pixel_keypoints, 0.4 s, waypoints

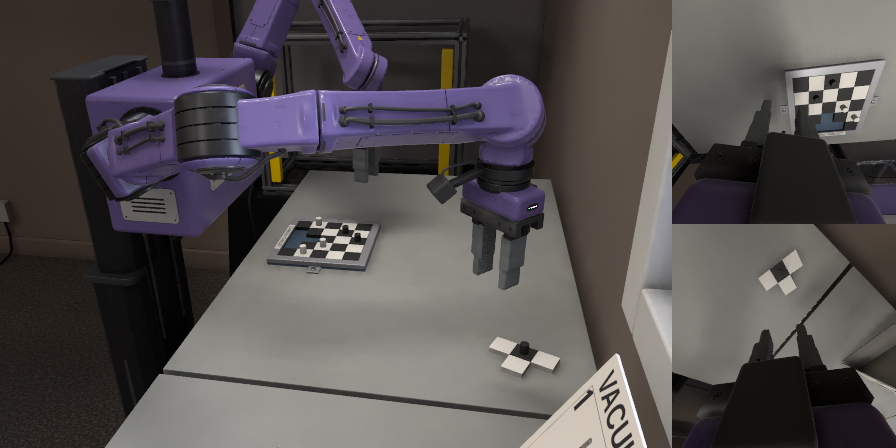R 209 61 805, 4 90 43, 53 34 -78, 36. L 63 -106 1278, 4 91 42, -49 38 -78, 36. Base. Camera 1423, -4 -90 -43

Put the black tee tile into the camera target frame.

R693486557665596546703613562 L555309537550397537560385536 B500500500
